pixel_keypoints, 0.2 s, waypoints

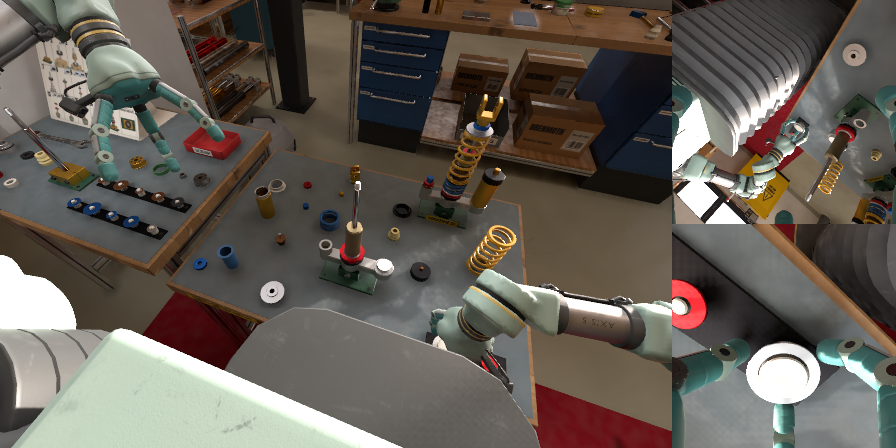R 231 260 577, 0 63 78, -99 -13 11, 59, tips 0 -38 147, 32 18 147, -33 19 147. L -253 -102 418, 41 88 23, -45 -3 89, 142, tips 0 82 147, 71 -41 147, -71 -41 147. Base. Head 19 51. Camera 1366, 0 -63 -78

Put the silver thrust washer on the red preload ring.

R630656500624688502595680498t500504499i495497499m504497499 L286279499337410499327380499 B500500500 E499500
